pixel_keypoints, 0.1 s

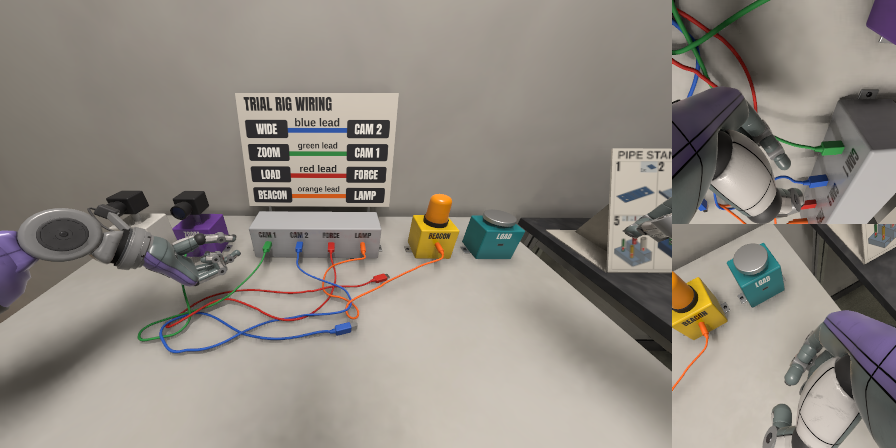R 346 15 262, -66 61 44, 62 11 78, 10, tips 17 29 106, 18 65 108, 6 43 74, -10 40 66. L -216 48 461, 78 -29 56, -1 -89 -45, 11, tips 15 -29 124, 15 -65 126, 7 -44 74, -10 -40 66. Base. Camera 393, 0 -85 -52

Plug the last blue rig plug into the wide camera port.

R902407501798517508789518494t500500499i500500499m500500500r500500500 L325568501393525504397540497t500500500i500500500m499500499r500500499 B501504500
